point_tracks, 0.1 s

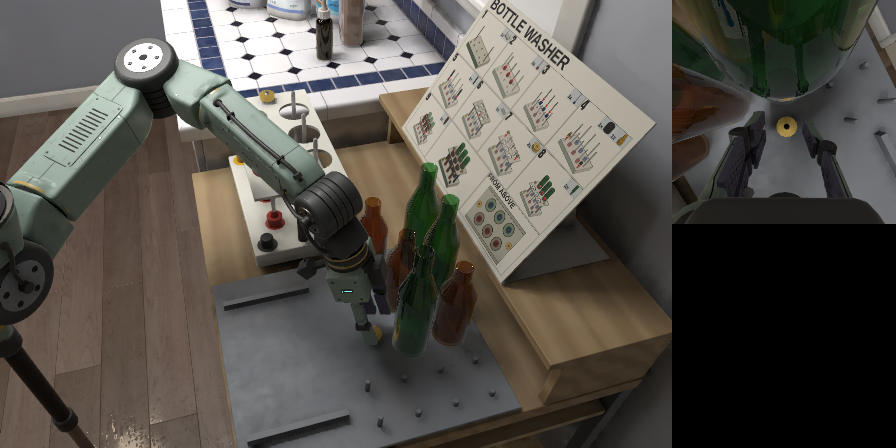R 58 153 882, 28 73 63, -22 69 -69, 48. Base. Camera 1582, 1 -71 -70
0: (351.6, 268.4, 0.806)
1: (375.2, 302.3, 0.905)
2: (367.6, 336.6, 0.858)
base: (0.000, 0.000, 0.000)

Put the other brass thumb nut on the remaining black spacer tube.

0: (350.1, 271.1, 0.809)
1: (373.9, 304.6, 0.908)
2: (366.2, 339.0, 0.861)
